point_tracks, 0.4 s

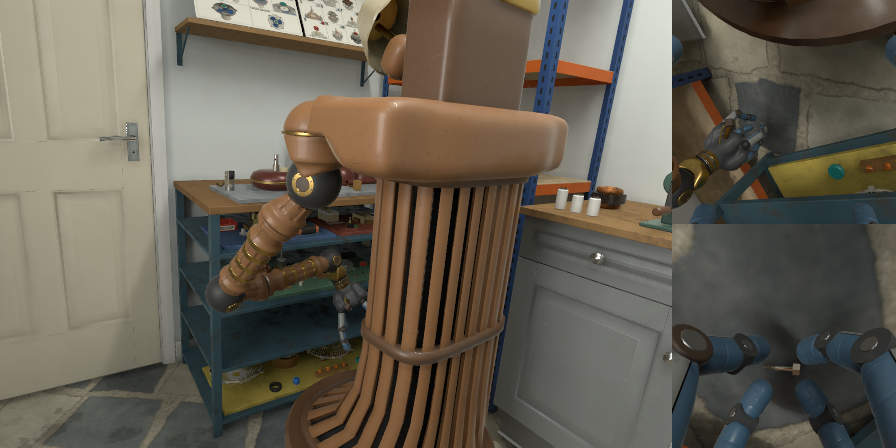R 379 654 1804, -6 97 23, -35 -24 91, 37, tips 0 -29 179, 27 0 178, 0 27 178, -27 0 178. L 105 375 1507, 44 87 22, -64 48 -60, 195, tips 0 110 179, 110 0 179, 0 -110 179, -110 0 179. Base. Camera 1123, 6 -97 -24
0: (423.9, 346.9, 1.776)
1: (424.5, 375.1, 1.778)
2: (417.6, 367.8, 1.830)
3: (0.000, -0.029, 0.179)
4: (0.027, 0.000, 0.178)
5: (0.000, 0.027, 0.178)
6: (-0.027, 0.000, 0.178)
10: (349.3, 298.0, 1.481)
11: (345.3, 344.2, 1.442)
12: (380.2, 307.3, 1.572)
13: (0.000, 0.110, 0.179)
14: (0.110, 0.000, 0.179)
15: (0.000, -0.110, 0.179)
16: (-0.110, 0.000, 0.179)
base: (0.000, 0.000, 0.000)

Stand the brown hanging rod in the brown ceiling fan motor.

0: (423.5, 347.1, 1.788)
1: (424.2, 375.3, 1.788)
2: (417.1, 367.7, 1.843)
4: (0.030, 0.000, 0.179)
5: (0.000, 0.030, 0.179)
6: (-0.030, 0.000, 0.179)
10: (349.3, 298.0, 1.480)
11: (345.3, 344.3, 1.443)
12: (380.2, 307.2, 1.572)
13: (0.000, 0.109, 0.179)
14: (0.109, 0.000, 0.179)
15: (0.000, -0.109, 0.179)
16: (-0.109, 0.000, 0.180)
